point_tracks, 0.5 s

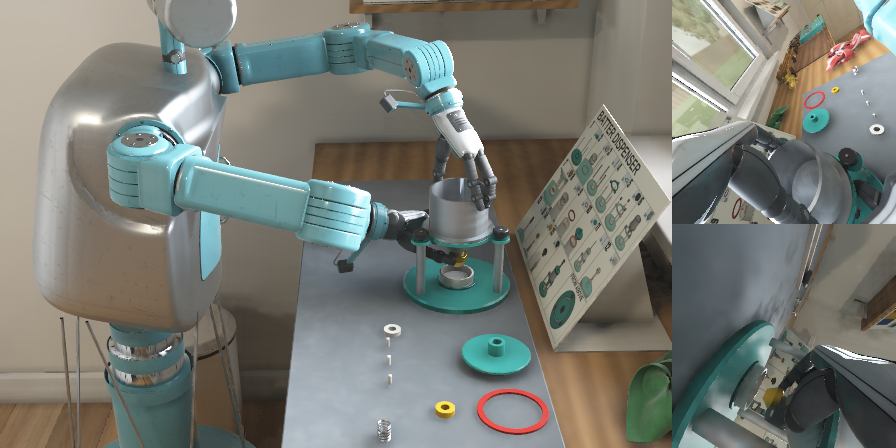R 205 51 1652, 83 51 -24, 48 -42 77, 15, tips 15 26 125, 15 67 126, 6 45 63. L 209 -55 1593, 4 89 45, -56 -35 75, 96, tips 15 10 123, 21 -105 124, 4 -100 125. Base. Camera 865, -3 -89 -45
0: (394.7, 217.5, 1.680)
1: (448.5, 256.9, 1.639)
2: (456.2, 248.0, 1.665)
3: (0.015, 0.026, 0.125)
4: (0.015, 0.067, 0.126)
5: (0.006, 0.045, 0.063)
10: (460.1, 123.8, 1.539)
11: (436.6, 179.6, 1.637)
12: (482.0, 202.1, 1.550)
13: (0.015, 0.010, 0.123)
14: (0.021, -0.105, 0.124)
15: (0.004, -0.100, 0.125)
base: (0.000, 0.000, 0.000)

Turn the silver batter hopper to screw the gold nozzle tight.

0: (395.4, 217.7, 1.679)
1: (450.9, 255.3, 1.644)
2: (455.3, 250.1, 1.659)
3: (0.017, 0.040, 0.122)
4: (0.016, 0.056, 0.123)
10: (460.1, 124.7, 1.541)
11: (455.7, 179.2, 1.640)
12: (460.6, 204.6, 1.548)
13: (0.015, 0.000, 0.126)
14: (0.021, -0.099, 0.126)
15: (0.005, -0.096, 0.126)
